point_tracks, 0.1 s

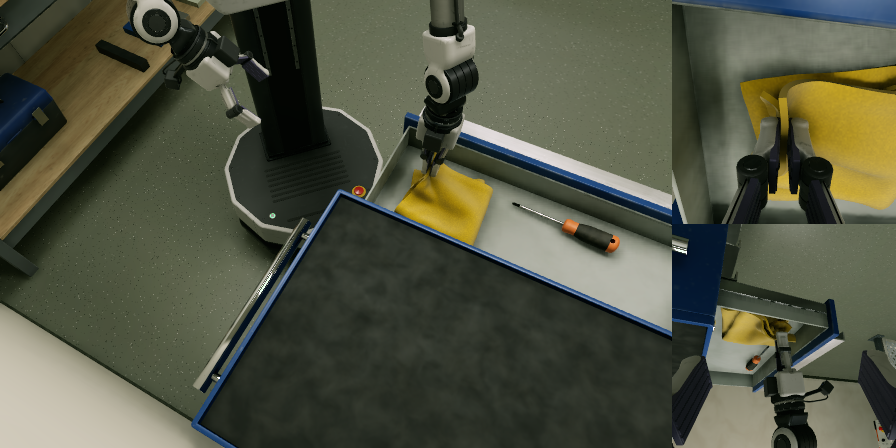R -132 -216 908, 63 41 66, 7 -87 48, 96. L 187 -113 1024, 0 57 82, 91 34 -24, 5. Camera 1766, -5 -48 -88
0: (205.0, 56.4, 0.828)
1: (254.9, 125.2, 0.880)
2: (263.8, 74.8, 0.935)
10: (440.0, 121.2, 0.925)
11: (436.0, 167.5, 1.021)
12: (424.0, 163.5, 1.026)

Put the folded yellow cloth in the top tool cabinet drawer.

0: (204.9, 56.3, 0.828)
1: (254.7, 125.2, 0.880)
2: (263.7, 74.6, 0.936)
10: (437.1, 125.8, 0.930)
11: (431.3, 170.6, 1.028)
12: (421.7, 167.4, 1.032)
